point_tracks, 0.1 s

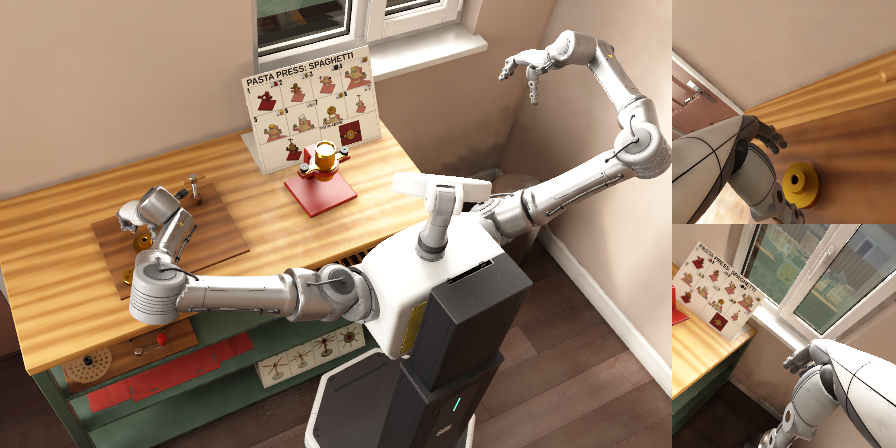R 509 -379 1883, -6 62 78, -51 -69 51, 104, tips 9 -10 133, 25 112 135, 7 113 135, -11 113 131. L -523 20 1831, -6 62 78, 84 45 -30, 87, tips 10 1 134, 26 -102 136, 7 -102 135, -11 -44 71. Base. Camera 1554, 6 -62 -78
0: (529.8, 52.0, 1.789)
1: (532.1, 100.6, 1.851)
2: (503.3, 74.5, 1.915)
3: (0.009, -0.010, 0.133)
4: (0.025, 0.112, 0.135)
5: (0.007, 0.113, 0.135)
6: (-0.011, 0.113, 0.131)
10: (134.6, 201.8, 1.737)
11: (157.1, 239.5, 1.815)
12: (127.4, 221.5, 1.847)
13: (0.010, 0.001, 0.134)
14: (0.026, -0.102, 0.136)
15: (0.007, -0.102, 0.135)
16: (-0.011, -0.044, 0.071)
base: (0.000, 0.000, 0.000)

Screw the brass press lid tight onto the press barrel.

0: (529.9, 52.0, 1.789)
1: (532.1, 100.6, 1.851)
2: (503.3, 74.5, 1.915)
10: (136.6, 208.2, 1.758)
11: (158.8, 245.2, 1.835)
12: (129.4, 227.4, 1.867)
13: (0.010, 0.000, 0.134)
14: (0.026, -0.102, 0.135)
15: (0.007, -0.103, 0.135)
16: (-0.011, -0.043, 0.070)
